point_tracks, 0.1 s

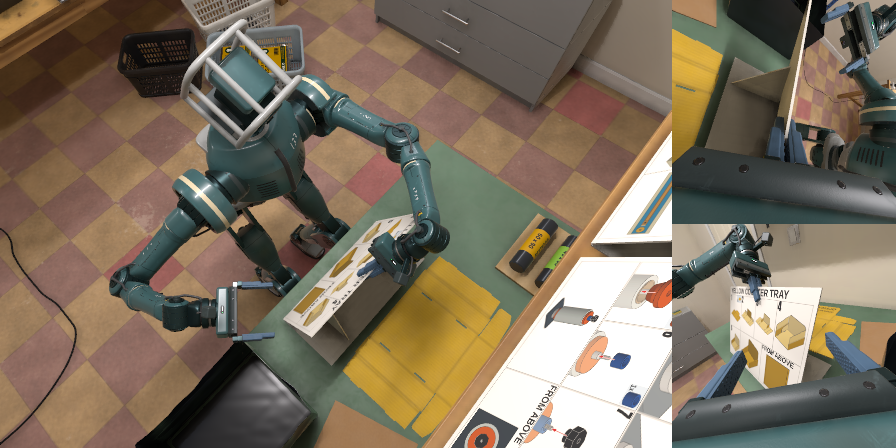R -162 206 1023, 98 -1 22, 10 90 -42, 110. L 68 122 1041, -66 46 60, -66 -73 -17, 3. Base. Camera 2038, -4 -43 -90
0: (215.8, 311.6, 0.996)
1: (266.7, 283.0, 1.050)
2: (268.6, 336.5, 0.995)
10: (399.6, 252.5, 0.969)
11: (359.8, 269.6, 1.039)
12: (366.0, 276.2, 1.043)
base: (0.000, 0.000, 0.000)

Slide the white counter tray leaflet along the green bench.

0: (215.7, 311.6, 0.996)
1: (266.7, 283.0, 1.050)
2: (268.5, 336.4, 0.995)
10: (400.0, 249.6, 0.955)
11: (359.9, 267.5, 1.025)
12: (365.4, 273.5, 1.029)
